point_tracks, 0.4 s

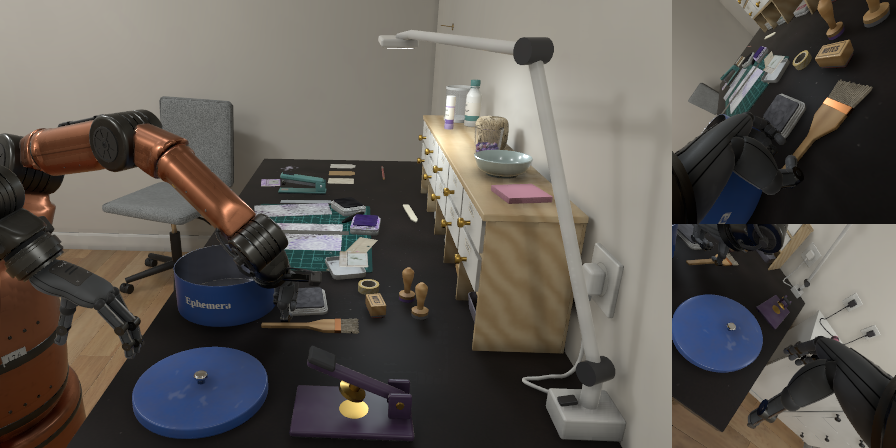R -300 147 696, -1 94 35, 100 4 -7, 81, tips 13 -10 103, 18 89 104, 3 90 105, -11 90 102. L -84 168 1007, 5 94 35, -13 35 -93, 10, tips 14 -23 91, 14 -56 91, 5 -36 62, -9 -34 55. Camera 1291, 1 -93 -35
0: (83.2, 252.0, 0.654)
1: (59.4, 336.9, 0.700)
2: (136.3, 341.0, 0.692)
3: (0.013, -0.010, 0.103)
4: (0.018, 0.089, 0.104)
5: (0.003, 0.090, 0.105)
6: (-0.011, 0.090, 0.102)
10: (284.0, 254.7, 0.965)
11: (287.6, 319.1, 0.993)
12: (291.0, 310.7, 1.021)
13: (0.014, -0.023, 0.091)
14: (0.014, -0.056, 0.091)
15: (0.005, -0.036, 0.062)
16: (-0.009, -0.034, 0.055)

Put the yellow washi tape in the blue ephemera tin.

0: (83.4, 251.9, 0.654)
1: (59.6, 336.8, 0.700)
2: (136.5, 341.0, 0.693)
10: (283.1, 259.8, 0.971)
11: (285.1, 323.7, 0.998)
12: (288.4, 315.2, 1.027)
13: (0.014, -0.023, 0.092)
15: (0.005, -0.036, 0.061)
